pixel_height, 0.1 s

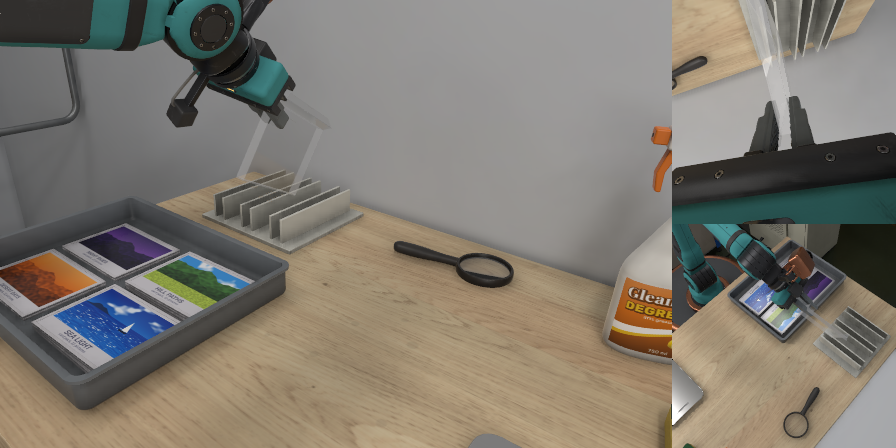R -83 172 718, 27 65 70, -84 -19 51, 13. Camera 400, 1 42 91, 100 -2 0

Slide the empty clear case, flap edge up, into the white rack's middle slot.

R261117209509509480497
